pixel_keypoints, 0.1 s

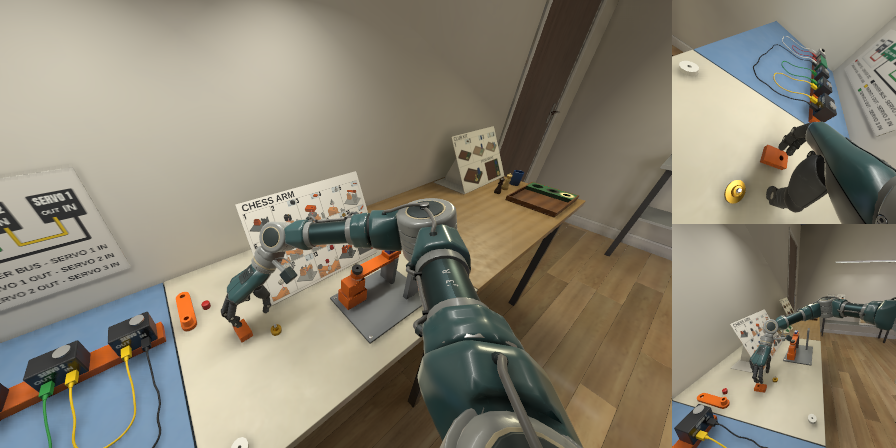R -212 227 638, 0 84 55, -88 26 -40, 54, tips 15 12 124, 24 81 125, 6 81 125, -10 41 66, -21 39 60. Base. Head -44 33. Camera 1373, 0 -84 -54

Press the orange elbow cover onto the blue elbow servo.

R395592494421629505389656483t500499500i500500500m500499500r500500500l500500500 B500500500 E500500
